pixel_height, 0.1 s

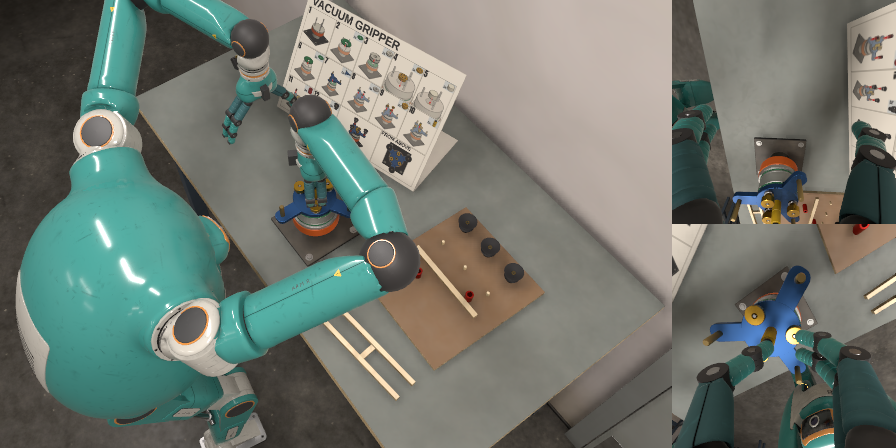R -48 1104 735, 0 100 2, 11 2 -99, 23, tips 0 -20 145, 12 20 146, -12 20 147. L -168 1120 931, -1 100 0, 82 1 57, 126, tips 0 84 140, 12 -83 141, -12 -83 141. Base. Camera 1284, 0 86 51, 100 0 0

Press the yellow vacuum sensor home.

R314190176498500500505t500495502i500500500m500499500 L261118164t500501500i500501500m500500500 B500500500
